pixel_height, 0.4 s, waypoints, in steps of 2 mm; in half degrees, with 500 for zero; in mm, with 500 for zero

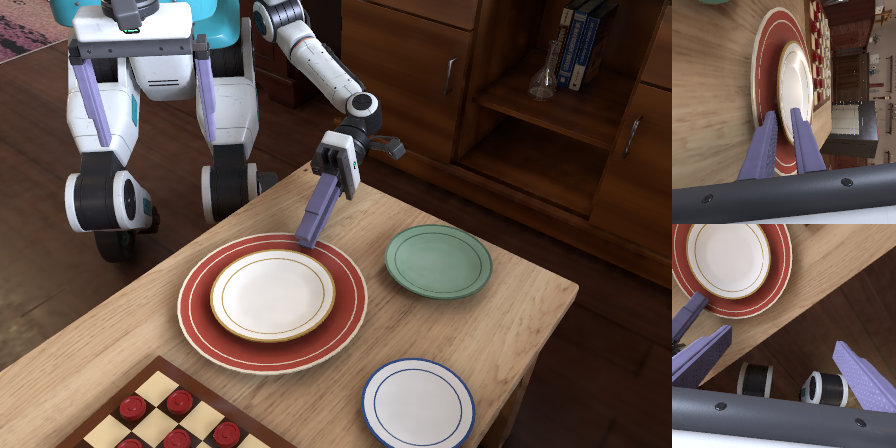R -236 437 697, 0 100 0, -99 0 -11, 128. L -43 644 719, -37 36 -85, -14 -93 -33, 18. Camera 1115, 0 65 76, 100 -1 0

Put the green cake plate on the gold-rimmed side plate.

L327216247500500500500
